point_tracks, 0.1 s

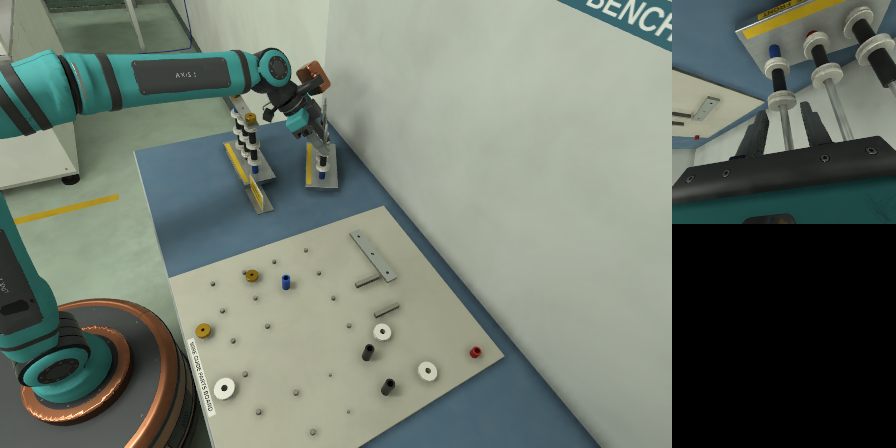R -30 -207 926, 54 58 61, 6 -75 66, 43. Base. Camera 701, 10 -65 -75
0: (294.9, 106.8, 0.852)
1: (322.3, 150.3, 0.905)
2: (324.2, 135.7, 0.946)
base: (0.000, 0.000, 0.000)

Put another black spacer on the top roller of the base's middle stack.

0: (295.5, 85.8, 0.811)
1: (324.3, 132.5, 0.864)
2: (326.2, 118.0, 0.905)
